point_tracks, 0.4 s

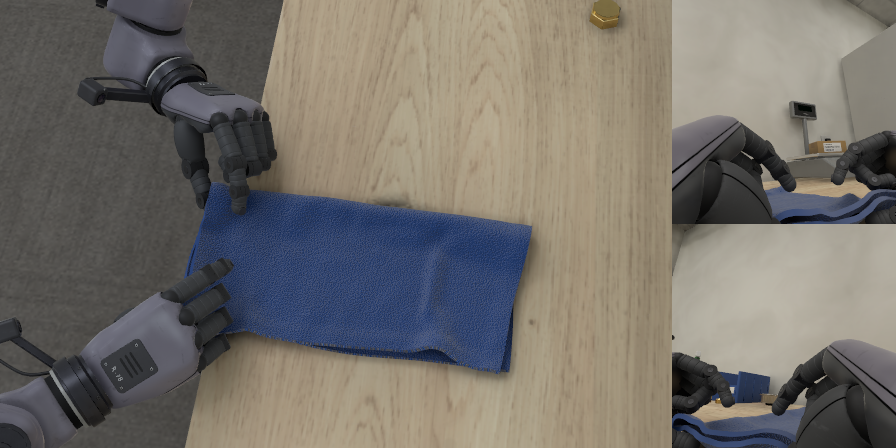R -116 57 1032, 52 -36 78, 67 -40 -63, 21, tips 15 21 125, 23 71 126, 5 43 75, -11 40 66, -27 38 60. L -103 -18 1080, 24 97 -8, -63 22 74, 20, tips 15 -22 125, 23 -70 126, 5 -44 74, -11 -40 66, -27 -38 60. Base. Camera 918, -2 -54 -84
0: (123.0, 342.9, 0.939)
1: (195.9, 292.9, 1.045)
2: (222.4, 276.9, 1.019)
3: (0.015, 0.021, 0.125)
4: (0.023, 0.071, 0.126)
5: (0.005, 0.043, 0.075)
6: (-0.011, 0.040, 0.066)
7: (-0.027, 0.038, 0.060)
10: (200.6, 85.4, 1.090)
11: (217.4, 209.0, 1.095)
12: (240.7, 199.3, 1.065)
13: (0.015, -0.022, 0.125)
14: (0.023, -0.070, 0.126)
15: (0.005, -0.044, 0.074)
16: (-0.011, -0.040, 0.066)
17: (-0.027, -0.038, 0.060)
base: (0.000, 0.000, 0.000)

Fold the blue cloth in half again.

0: (123.7, 346.8, 0.942)
1: (196.4, 293.3, 1.046)
2: (216.3, 281.7, 1.028)
3: (0.015, 0.029, 0.125)
4: (0.022, 0.063, 0.126)
6: (-0.011, 0.041, 0.066)
7: (-0.027, 0.038, 0.059)
10: (203.3, 85.8, 1.094)
11: (218.7, 208.2, 1.095)
12: (235.8, 202.2, 1.074)
13: (0.015, -0.030, 0.125)
14: (0.022, -0.062, 0.126)
15: (0.005, -0.044, 0.075)
